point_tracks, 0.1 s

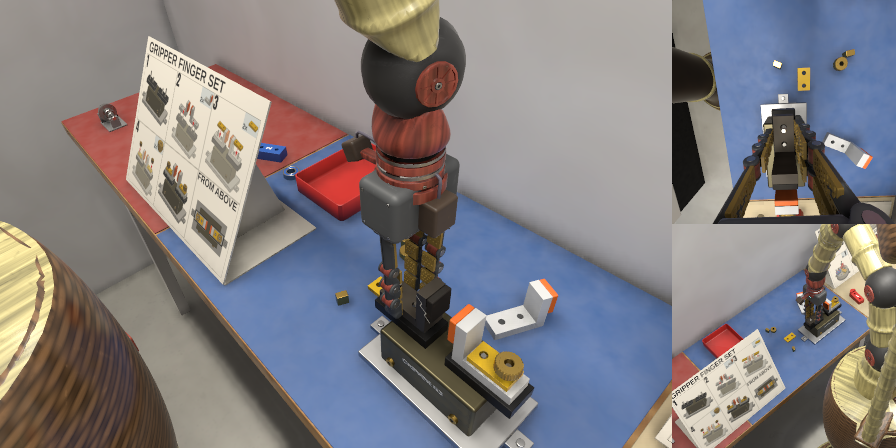R 85 81 556, 9 75 66, 76 -47 44, 31. Camera 554, -9 -75 -66
0: (408.0, 214.5, 0.476)
1: (390.9, 302.7, 0.544)
2: (421.0, 279.6, 0.567)

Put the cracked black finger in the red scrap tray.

0: (409.0, 195.1, 0.459)
1: (396.9, 284.6, 0.531)
2: (417.1, 269.4, 0.545)
